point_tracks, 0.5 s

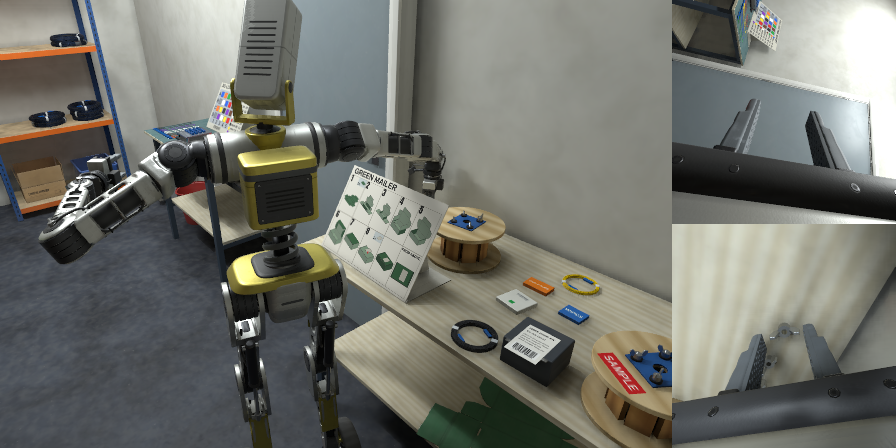R 366 -70 1845, 3 89 46, 37 -43 82, 41. L -673 -180 1465, 7 -45 89, -2 -89 -45, 50. Base. Camera 1620, -2 -89 -46
0: (430.9, 176.4, 1.790)
1: (427.3, 208.3, 1.819)
2: (430.4, 202.0, 1.870)
10: (97.9, 179.3, 1.359)
11: (115.2, 154.1, 1.450)
12: (120.4, 175.4, 1.481)
base: (0.000, 0.000, 0.000)

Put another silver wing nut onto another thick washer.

0: (430.6, 179.9, 1.797)
1: (427.1, 211.6, 1.826)
2: (430.1, 205.3, 1.877)
10: (97.9, 179.4, 1.359)
11: (115.2, 154.2, 1.450)
12: (120.4, 175.5, 1.481)
